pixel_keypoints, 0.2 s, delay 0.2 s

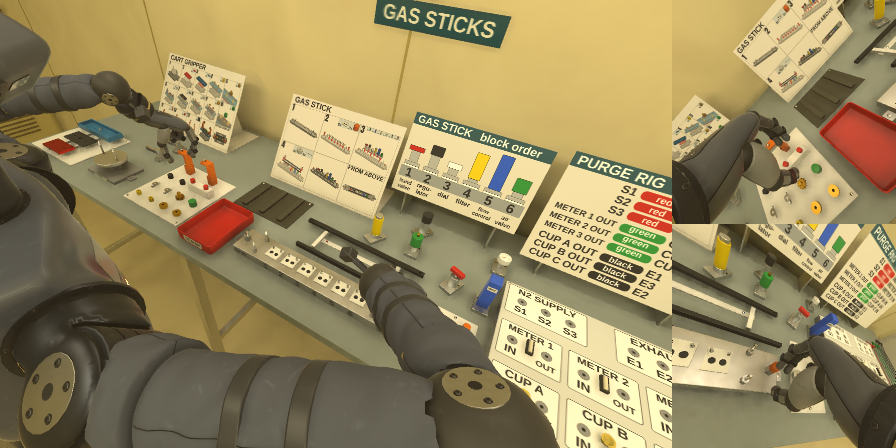R 130 196 709, -8 74 67, 77 -38 51, 26, tips 15 26 124, 24 67 125, 7 67 125, -10 41 66, -22 40 59. L -432 -192 899, -8 75 66, -71 42 -57, 43, tips 15 -18 125, 23 -76 126, 6 -75 125, -10 -40 66, -21 -39 59. Base. Camera 1520, 8 -75 -66

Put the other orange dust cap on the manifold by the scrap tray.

R573570479552633478568615484t499500500i500501501m500500500r500500500l500500500 L334334500t499499500i500500500l500500500 B500500500
